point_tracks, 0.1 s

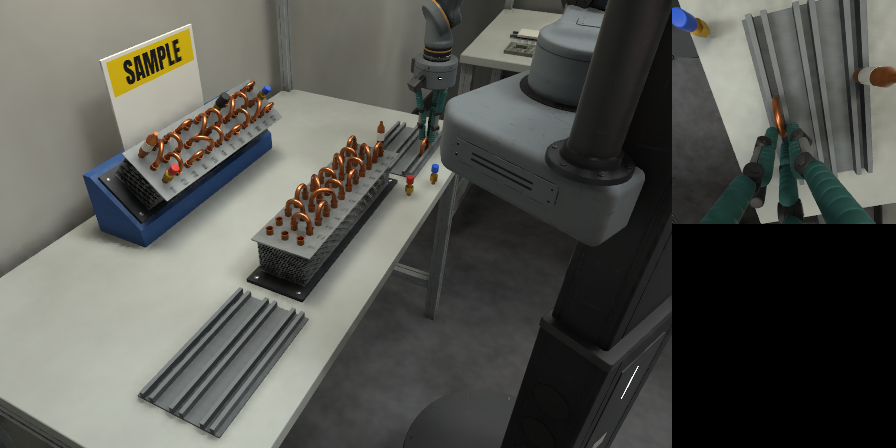R 235 -228 1364, 0 80 59, -100 3 -4, 15. Base. Camera 678, 0 -80 -60
0: (432.1, 88.7, 1.292)
1: (433.9, 133.4, 1.364)
2: (420.3, 133.7, 1.363)
base: (0.000, 0.000, 0.000)

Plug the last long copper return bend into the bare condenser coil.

0: (432.3, 88.8, 1.292)
1: (431.1, 133.6, 1.364)
2: (423.3, 133.8, 1.363)
